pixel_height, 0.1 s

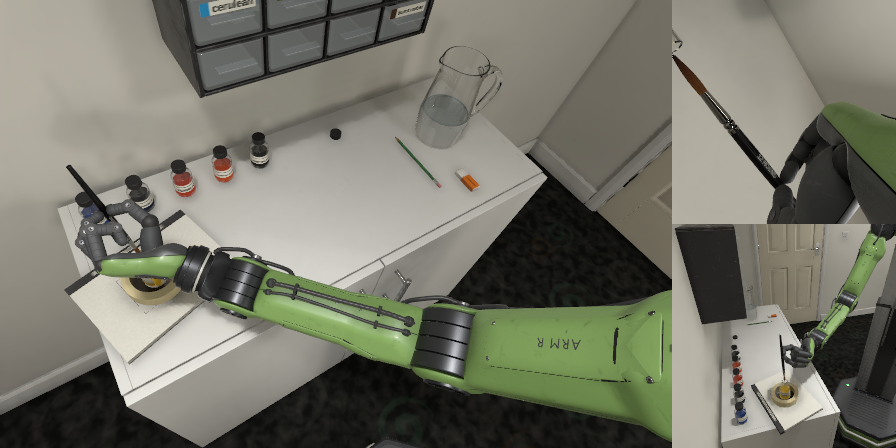R -267 477 318, -58 -38 72, -80 8 -60, 0, tips 18 35 107, 19 54 108, 6 44 65, -10 42 57. Camera 708, 9 83 55, 99 -11 0

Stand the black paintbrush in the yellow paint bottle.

R104214211500501500500t501505498i501497498m500500500r500500500
